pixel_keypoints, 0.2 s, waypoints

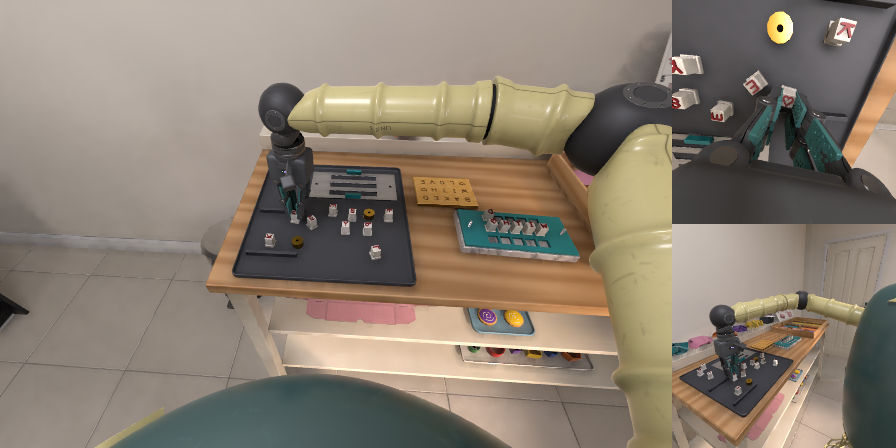R -91 -42 686, 0 68 73, -97 -18 17, 15. Camera 1353, 0 -68 -73

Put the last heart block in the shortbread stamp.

R455390465467461470455457469
